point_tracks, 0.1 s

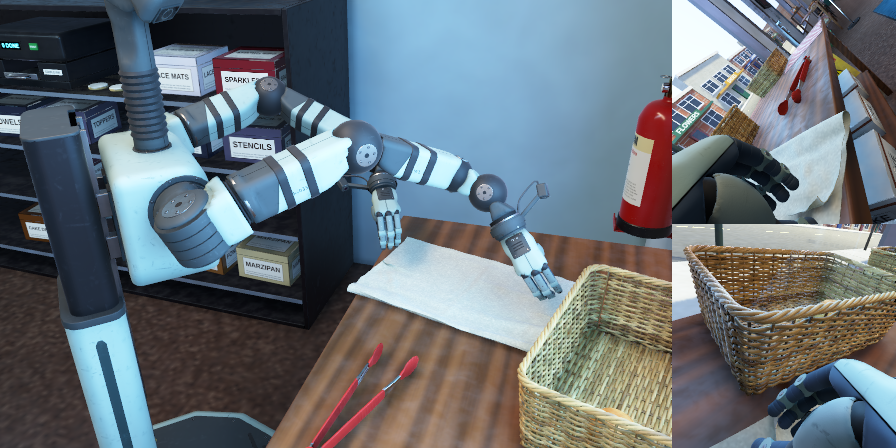R 392 108 1088, 62 68 40, -5 54 -84, 19, tips 12 24 105, 17 55 105, 3 55 105, -11 56 102. L 102 40 1282, 8 99 15, -8 -15 99, 24, tips 12 -21 105, 17 -58 105, 4 -58 105, -11 -58 102. Camera 673, -4 -89 -46
0: (518.9, 238.7, 1.040)
1: (549.1, 276.1, 1.105)
2: (554.5, 289.6, 1.072)
3: (0.012, 0.024, 0.105)
4: (0.017, 0.055, 0.105)
5: (0.003, 0.055, 0.105)
6: (-0.011, 0.056, 0.102)
10: (379.3, 185.7, 1.263)
11: (381.3, 239.9, 1.304)
12: (384.7, 243.5, 1.260)
13: (0.012, -0.021, 0.105)
14: (0.017, -0.058, 0.105)
15: (0.004, -0.058, 0.105)
16: (-0.011, -0.058, 0.102)

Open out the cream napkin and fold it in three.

0: (522.8, 230.3, 1.040)
1: (545.6, 267.8, 1.115)
2: (555.5, 282.4, 1.076)
3: (0.013, 0.020, 0.105)
4: (0.017, 0.059, 0.105)
5: (0.003, 0.059, 0.105)
6: (-0.011, 0.059, 0.102)
10: (382.1, 181.0, 1.263)
11: (383.3, 234.4, 1.310)
12: (387.5, 239.1, 1.263)
13: (0.013, -0.019, 0.105)
14: (0.017, -0.060, 0.105)
15: (0.004, -0.060, 0.105)
16: (-0.010, -0.059, 0.102)
